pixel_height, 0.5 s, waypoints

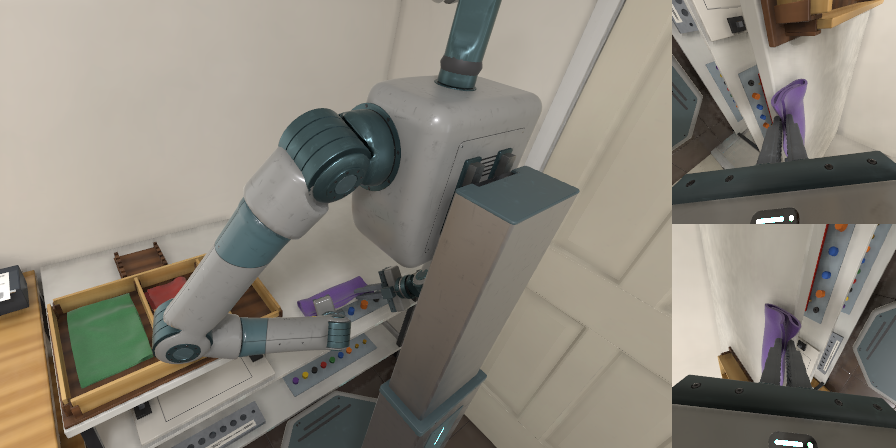R 181 845 864, -63 65 43, 40 74 -54, 9. L 64 846 776, -8 61 79, -40 -75 53, 8. Base. Camera 855, 7 56 83, 99 -12 0

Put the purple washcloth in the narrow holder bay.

R358287027499501499497 L321305025499500499499
